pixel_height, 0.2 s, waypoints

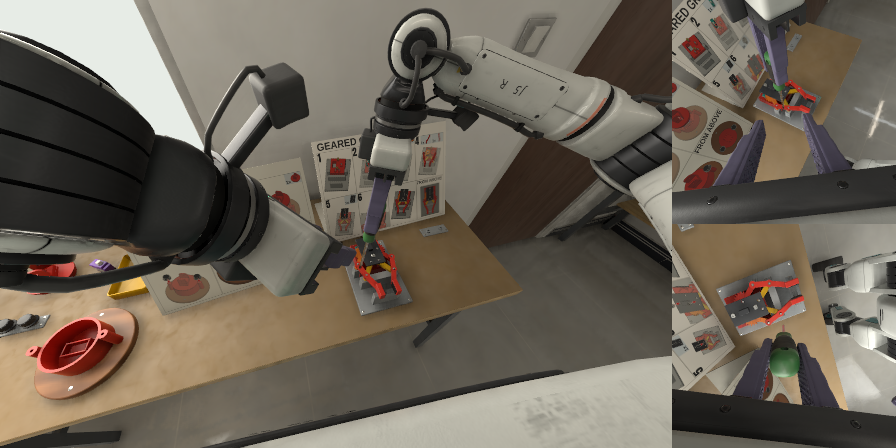R 70 313 288, -8 99 -11, -23 -12 -96, 33. L -10 253 185, 38 81 45, 76 0 -65, 52. Base. Head -10 49. Camera 569, 0 75 66, 100 0 0

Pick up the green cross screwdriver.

R374215253507448503467 L328243316
